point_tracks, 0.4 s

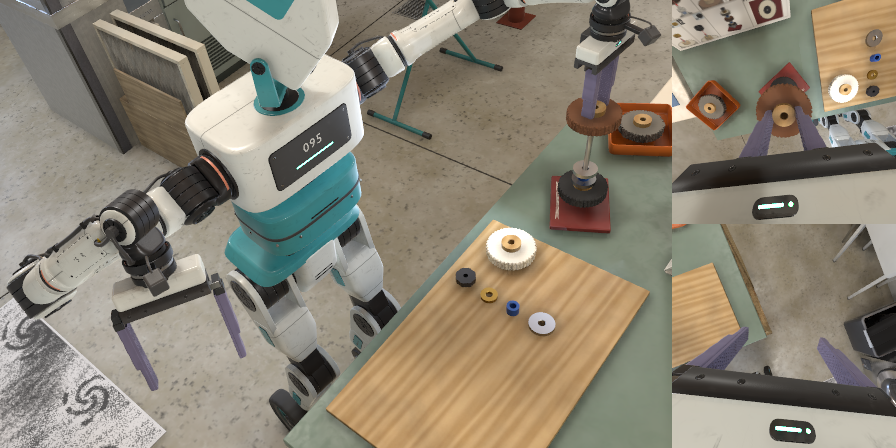R -213 213 991, 25 86 45, -94 33 -11, 128. L 525 -240 1314, 16 67 73, -72 58 -38, 41. Camera 1166, -15 -67 -72
0: (166.5, 299.2, 0.938)
1: (241.7, 345.4, 0.999)
2: (148.6, 380.0, 0.983)
10: (603.1, 53.2, 1.227)
11: (586.0, 112.0, 1.303)
12: (603.2, 96.5, 1.326)

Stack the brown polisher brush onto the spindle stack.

0: (166.3, 299.1, 0.937)
1: (241.5, 345.4, 0.999)
2: (148.4, 380.0, 0.983)
10: (602.1, 61.9, 1.241)
11: (586.2, 118.6, 1.318)
12: (601.0, 105.2, 1.339)
